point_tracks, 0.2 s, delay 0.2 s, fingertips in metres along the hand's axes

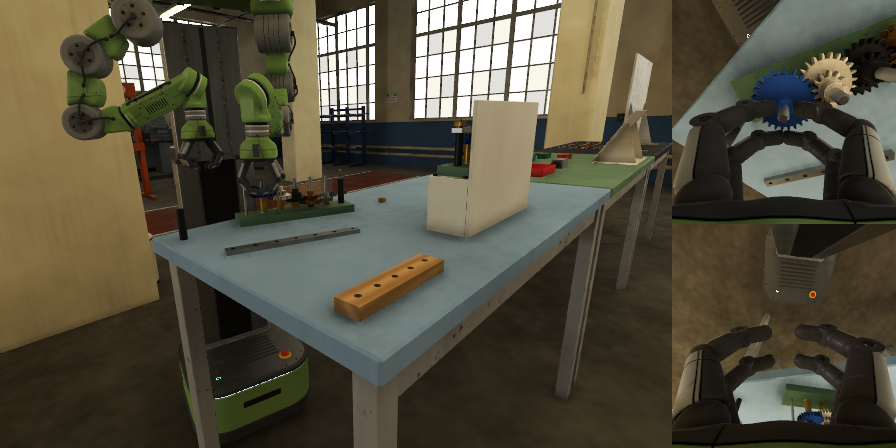R -418 -169 1152, 3 96 27, 79 -19 58, 22, tips 18 -19 131, 18 19 130, -18 19 130, -18 -19 130. L -197 -78 972, 1 96 29, 100 -2 5, 13, tips 18 14 130, 18 -15 131, -18 -6 130, -18 6 130. Base. Camera 1118, -3 -96 -27
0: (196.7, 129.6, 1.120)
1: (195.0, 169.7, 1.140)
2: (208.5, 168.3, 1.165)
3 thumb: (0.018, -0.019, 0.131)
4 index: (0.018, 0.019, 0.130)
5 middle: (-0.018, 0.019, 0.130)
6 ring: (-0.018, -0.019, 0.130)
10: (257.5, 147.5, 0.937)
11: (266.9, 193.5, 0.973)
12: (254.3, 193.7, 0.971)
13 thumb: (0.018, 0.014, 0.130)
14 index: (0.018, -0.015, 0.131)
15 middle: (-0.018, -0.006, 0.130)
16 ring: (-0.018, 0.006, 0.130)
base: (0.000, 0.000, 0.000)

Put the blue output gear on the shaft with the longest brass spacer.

0: (196.7, 129.5, 1.120)
1: (195.0, 169.7, 1.140)
2: (208.5, 168.3, 1.165)
4 index: (0.018, 0.019, 0.131)
10: (257.5, 147.4, 0.937)
11: (268.9, 193.4, 0.973)
12: (252.4, 193.7, 0.971)
13 thumb: (0.018, 0.022, 0.131)
14 index: (0.018, -0.021, 0.131)
15 middle: (-0.018, -0.014, 0.130)
16 ring: (-0.018, 0.014, 0.130)
